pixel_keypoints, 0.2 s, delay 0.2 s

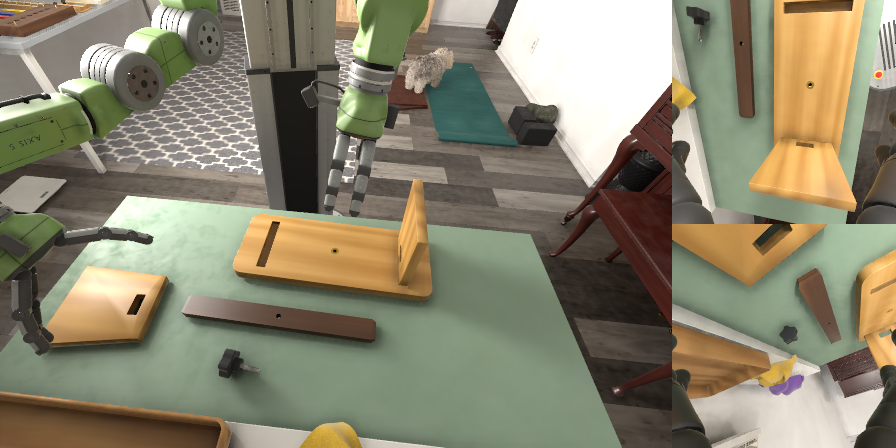R -358 102 477, 60 65 48, 53 -76 37, 126, tips 18 -94 133, 18 95 133, -18 95 133, -18 -95 133. L 18 -71 516, -18 79 59, 12 -58 81, 126, tips 18 93 134, 18 -93 134, -18 -93 134, -18 93 134. Base. Camera 572, 4 -67 -74

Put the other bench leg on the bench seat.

R189530515228661530299544569t500503502i500498501m500498501r500502501 L526328500t500500500i500500500m500499500r500500500 B500500500
